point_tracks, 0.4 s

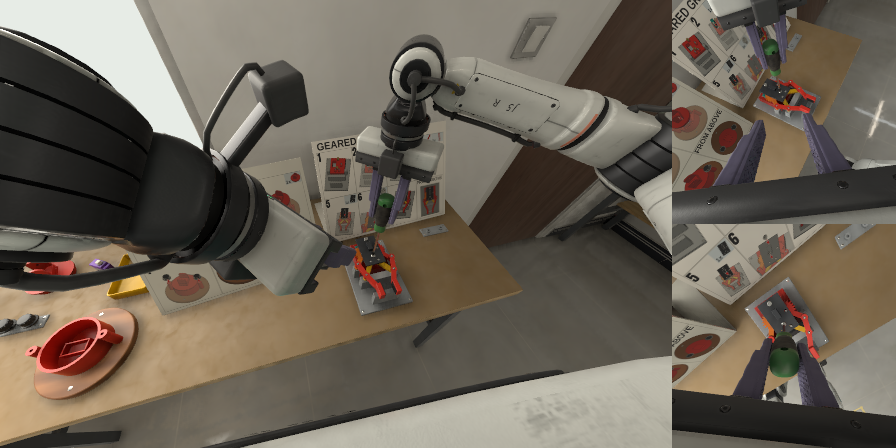R 100 -23 474, -1 66 75, 88 36 -31, 33. L -10 28 311, 38 20 90, 76 48 -43, 52. Base. Head -10 49. Camera 568, 0 -66 -75
0: (393.7, 163.4, 0.385)
1: (370.6, 208.1, 0.482)
2: (394.2, 216.6, 0.466)
10: (273.4, 227.2, 0.203)
11: (348.5, 257.0, 0.296)
12: (309.4, 230.0, 0.327)
base: (0.000, 0.000, 0.000)
head: (-0.175, 0.848)

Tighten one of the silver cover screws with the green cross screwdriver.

0: (393.1, 165.9, 0.388)
1: (377.2, 214.3, 0.477)
2: (386.4, 213.5, 0.479)
10: (273.4, 227.5, 0.203)
11: (348.4, 257.2, 0.296)
12: (309.4, 230.1, 0.327)
